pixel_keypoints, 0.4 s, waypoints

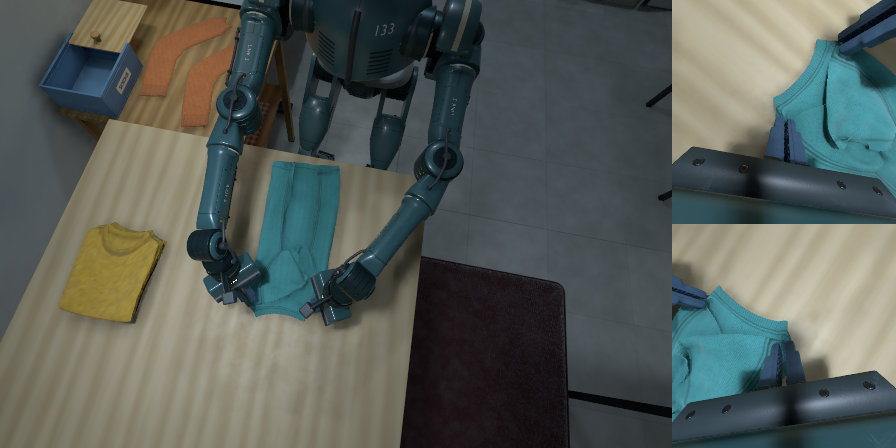R -206 181 847, 24 66 71, -82 53 -22, 7. L -55 201 846, -45 43 78, -32 -90 31, 3. Base. Camera 884, 4 -33 -94

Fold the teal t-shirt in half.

R390567491417606492409612494 L500601492476617492478627494 B500500500
